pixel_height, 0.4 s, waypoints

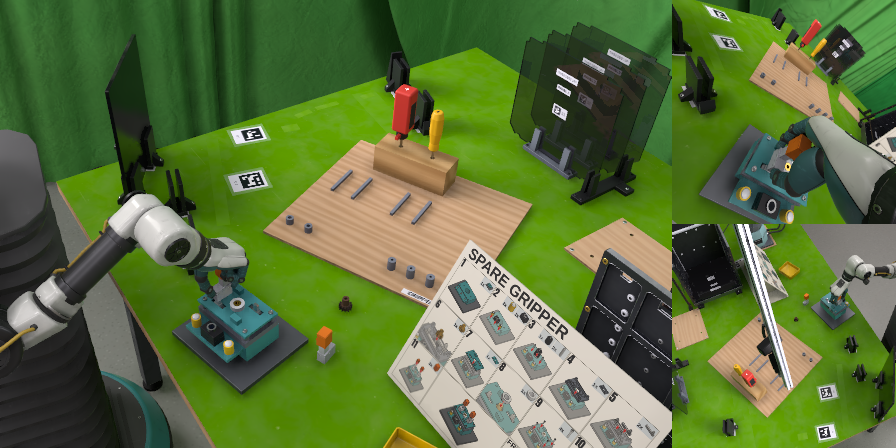R -178 956 922, 0 100 0, 68 0 73, 29, tips 16 25 124, 24 69 125, 6 69 125, -10 43 56, -22 41 51. Base. Camera 1088, 2 66 75, 100 -3 0

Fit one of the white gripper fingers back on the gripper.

R221286128500500500485t502524492i498488497m500488496r500499500l501500500 B500500500
